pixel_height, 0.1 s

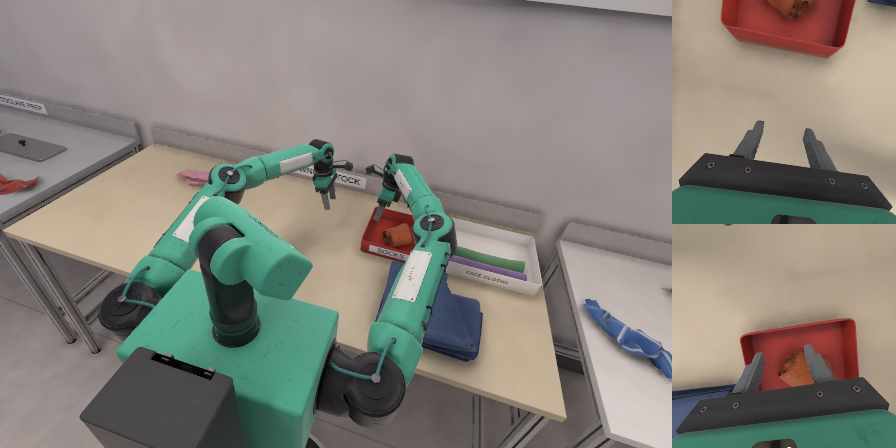R 212 766 1050, -19 98 6, 30 0 96, 58. L 30 766 1102, 21 98 -2, -30 4 -95, 58. Base. Camera 901, 4 62 78, 100 -7 0

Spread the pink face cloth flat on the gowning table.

R378211134 L329200135500500500500 B497565500
